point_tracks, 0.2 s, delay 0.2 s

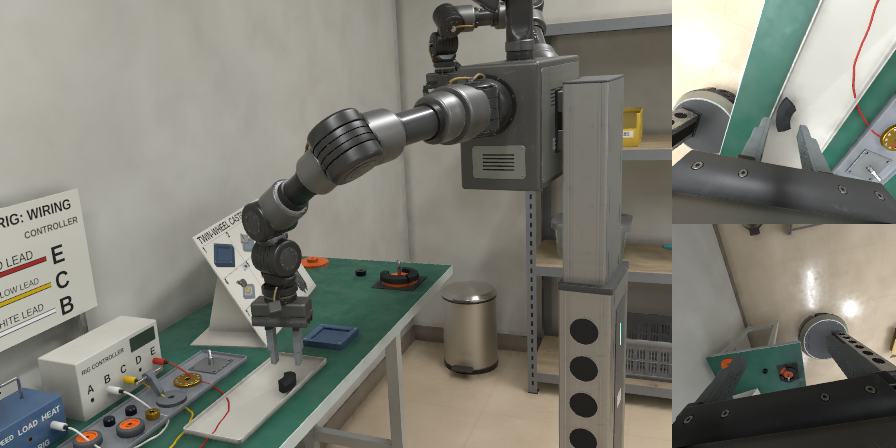R 349 -356 2165, 8 97 23, 92 2 -38, 110. L -97 263 1349, 7 97 24, -96 1 26, 38. Base. Camera 631, -8 -97 -23
0: (443.9, 71.4, 2.137)
1: (425.4, 111.1, 2.190)
2: (465.9, 109.3, 2.140)
10: (279.8, 299.0, 1.321)
11: (271.6, 355.8, 1.357)
12: (299.5, 357.0, 1.341)
base: (0.000, 0.000, 0.000)

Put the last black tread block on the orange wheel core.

0: (443.9, 71.5, 2.137)
1: (425.4, 111.2, 2.190)
2: (465.9, 109.3, 2.140)
10: (281.3, 313.7, 1.326)
11: (273.2, 369.9, 1.362)
12: (300.9, 371.3, 1.347)
